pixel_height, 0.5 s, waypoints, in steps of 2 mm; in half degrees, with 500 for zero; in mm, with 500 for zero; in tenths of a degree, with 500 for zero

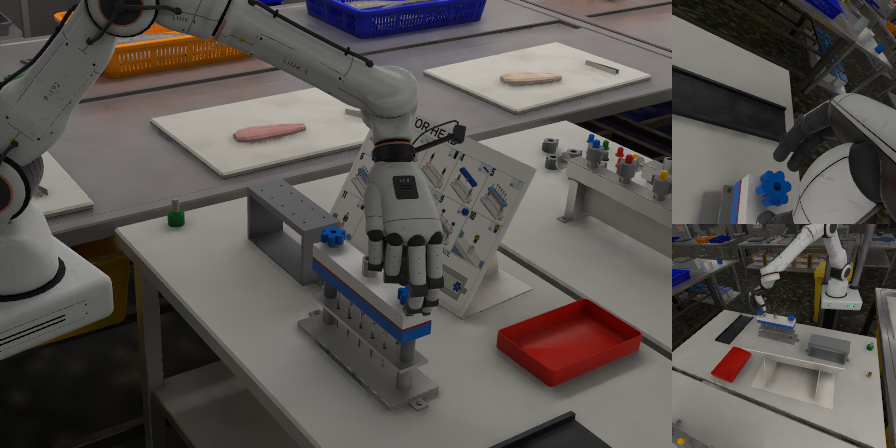R 144 764 1262, 0 100 0, 18 0 -98, 62, tips 21 25 176, 33 108 178, 9 108 178, -14 57 94, -31 55 85. Base. Camera 1811, 2 46 89, 100 -4 0

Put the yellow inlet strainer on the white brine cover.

R407251551500489500500t500500500i500500500m500500500r500500500l500500500 B500500500
